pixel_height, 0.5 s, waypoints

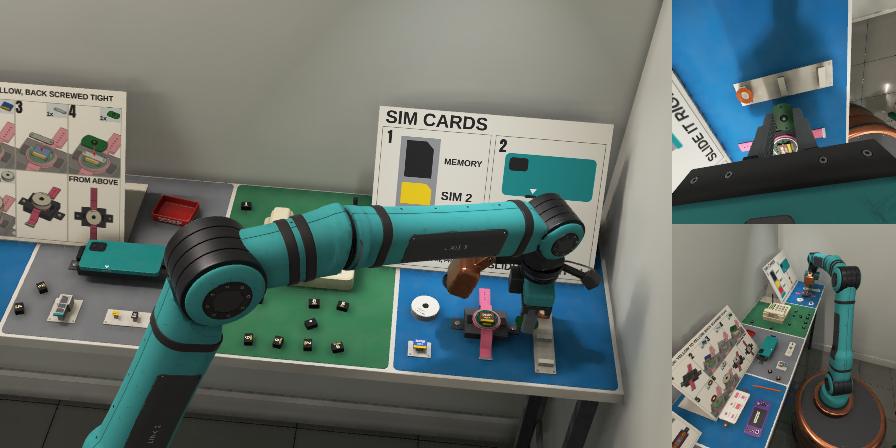R 360 1265 1092, -1 100 0, -10 0 -99, 25. Camera 1312, 1 69 72, 100 -2 0

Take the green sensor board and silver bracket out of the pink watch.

R545329031500500500497
